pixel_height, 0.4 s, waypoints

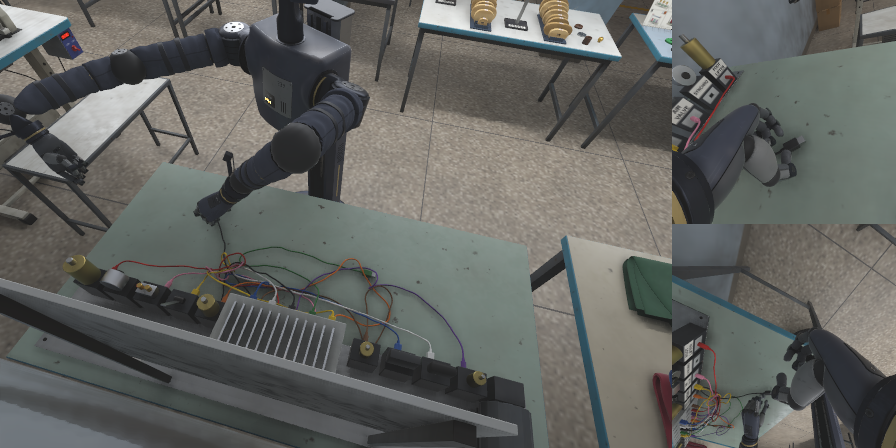R -679 709 619, 84 34 -41, -31 94 15, 10, tips 18 29 107, 18 65 108, 6 43 74, -10 41 66, -22 40 59. L -340 840 607, -12 97 23, 92 2 40, 13, tips 17 -27 106, 17 -67 108, 7 -43 75, -10 -40 66, -21 -39 60. Base. Camera 862, 4 82 57, 100 -5 0

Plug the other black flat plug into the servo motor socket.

R082178154t500500499i500501500m500500500r500500500l500500500 L216218000501493498501t500500500i499500500m500500500r500500500l500500500
